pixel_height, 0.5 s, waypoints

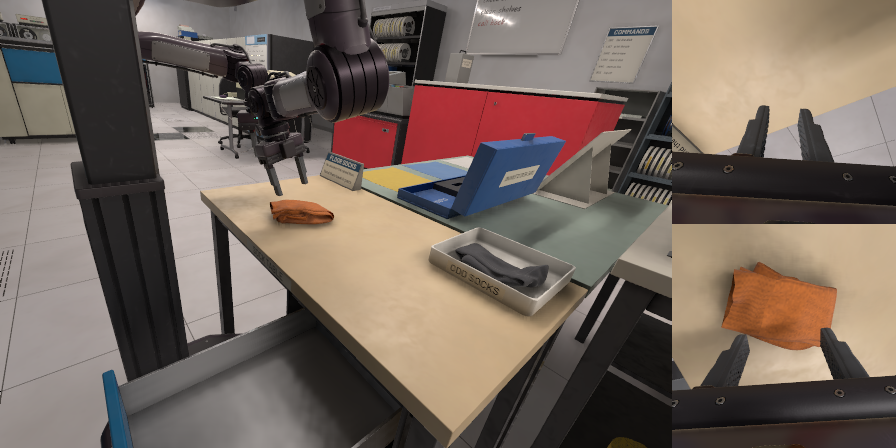R -94 258 779, 30 95 2, 72 -24 65, 71. L -205 221 966, 10 99 11, -99 11 -7, 28. Base. Camera 530, 4 42 91, 100 -8 0

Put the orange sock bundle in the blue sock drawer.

R298184274490464513517 L262151309
